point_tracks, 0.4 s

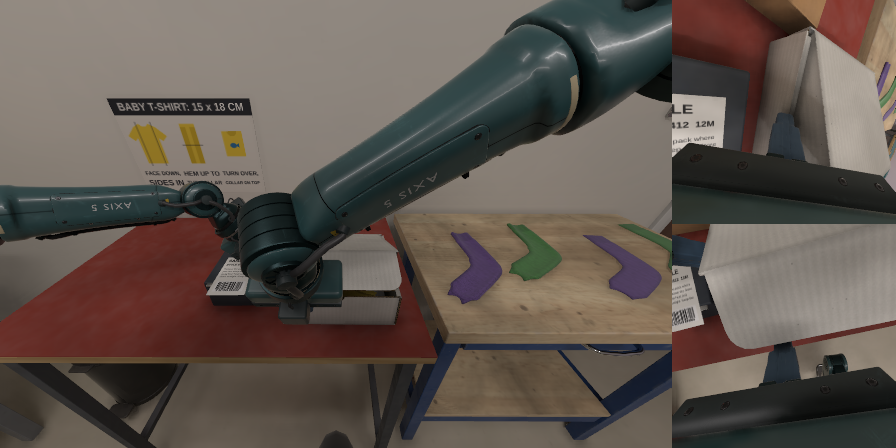R -47 129 362, 1 56 83, 100 0 -1, 0. L -122 80 514, 55 59 60, 83 -45 -32, 0. Base. Head 0 32. Camera 429, 0 -85 -52
0: (294.0, 275.7, 0.263)
1: (299.5, 303.0, 0.362)
2: (311.9, 303.1, 0.362)
10: (240.1, 227.6, 0.443)
11: (285.2, 255.9, 0.511)
12: (278.6, 259.4, 0.517)
base: (0.000, 0.000, 0.000)
head: (0.001, 0.551)

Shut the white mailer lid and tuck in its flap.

0: (293.1, 274.2, 0.256)
1: (298.5, 301.5, 0.356)
2: (312.2, 301.7, 0.356)
10: (241.5, 231.1, 0.446)
11: (285.5, 259.8, 0.514)
12: (278.9, 263.2, 0.520)
head: (0.003, 0.553)
